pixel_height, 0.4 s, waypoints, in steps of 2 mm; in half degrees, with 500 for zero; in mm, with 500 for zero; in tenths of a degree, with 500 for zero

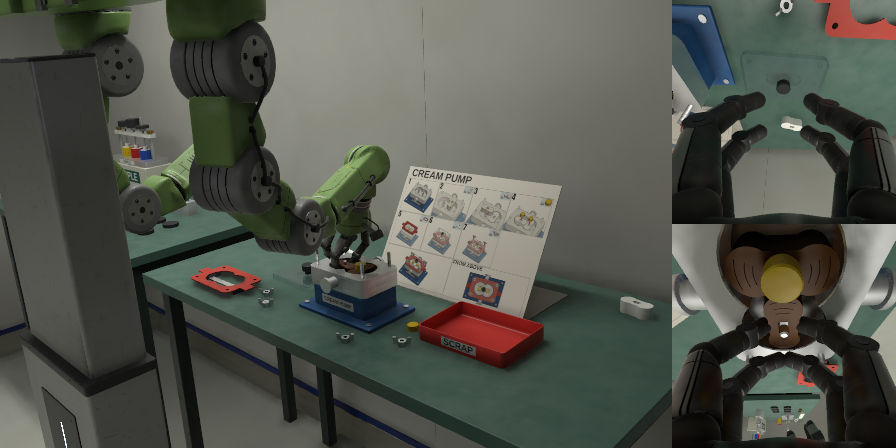R -25 503 1404, -28 91 30, -73 0 -68, 21, tips 18 -18 146, 18 19 146, -18 6 141, -18 -6 141. L -174 434 1525, 27 93 25, -68 0 73, 35, tips 19 25 146, 18 -25 147, -18 -25 147, -18 25 147. Base. Camera 1465, -2 29 96, 100 7 0

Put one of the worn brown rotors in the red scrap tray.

R339250491500500500485t500507499i500491498m500503503r500497503 L276219516500500500501t500500500i500500500m500500500r500500500 B500500500
